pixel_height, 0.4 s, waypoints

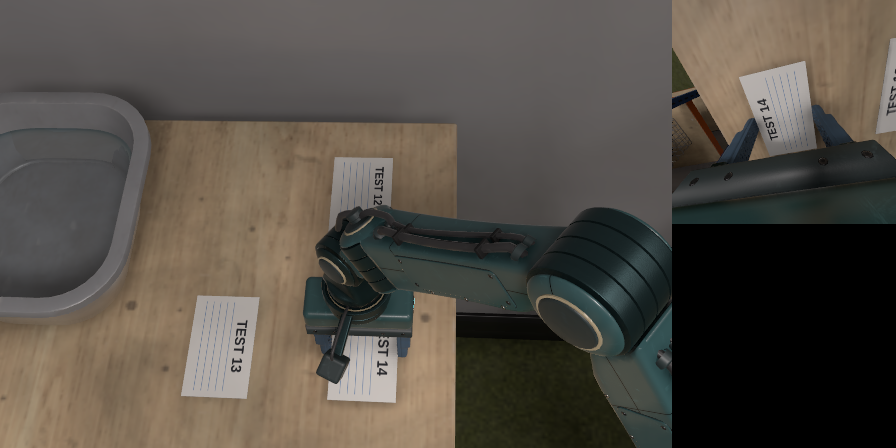R -43 956 411, 0 100 0, -100 0 7, 75. Camera 977, -7 86 51, 100 8 0

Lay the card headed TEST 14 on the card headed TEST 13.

R338333048500500500497
